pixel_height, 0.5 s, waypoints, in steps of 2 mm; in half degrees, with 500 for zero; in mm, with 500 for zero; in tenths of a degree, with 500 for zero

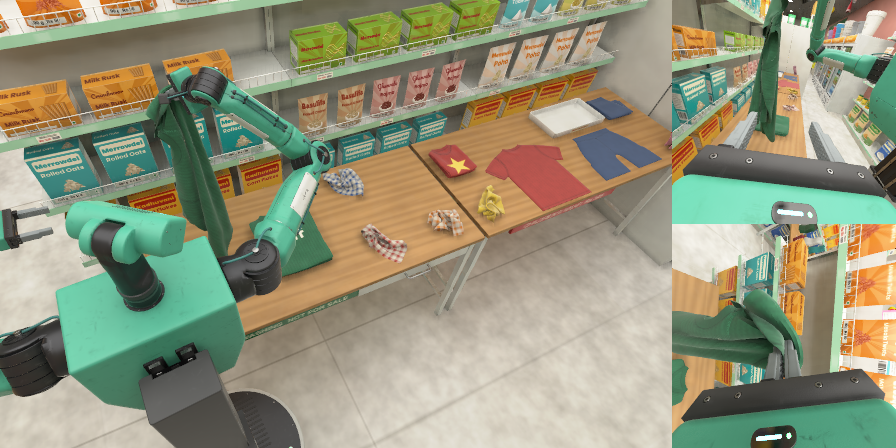R -426 716 1033, -68 50 54, -39 -87 31, 3. L -776 965 771, 87 14 48, 48 -1 -87, 77. Base. Camera 2359, 3 77 63, 100 -4 0

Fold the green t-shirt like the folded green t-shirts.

R167097822500493500503 L068218679502515496496
